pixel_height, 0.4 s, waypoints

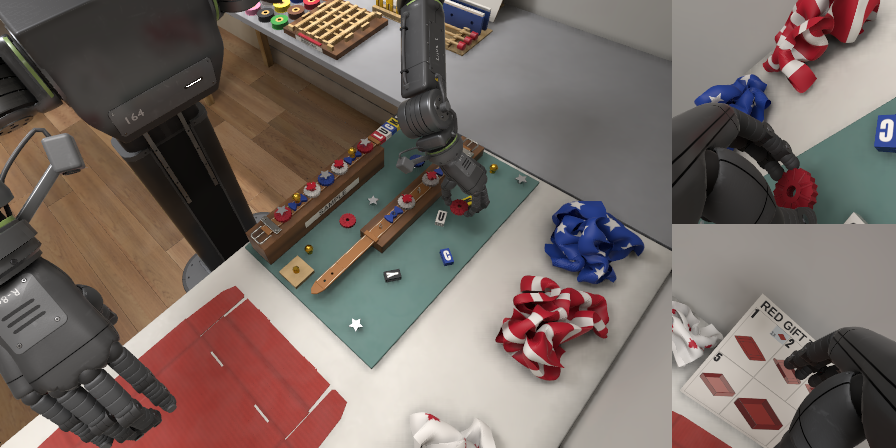R -198 322 91, 0 100 0, 67 0 -74, 81, tips 13 -10 103, 18 89 104, 3 89 105, -11 90 102, -24 88 86. L 179 647 459, 1 100 0, -83 1 56, 29, tips 13 -18 105, 20 -59 105, 5 -60 105, -8 -35 48, -18 -34 44. Base. Camera 723, -8 83 55, 100 9 0

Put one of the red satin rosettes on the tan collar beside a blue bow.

R132357401500500500500 L457157086501518501486t501489498i499506499m500505499r499499499l500499499 B500500500
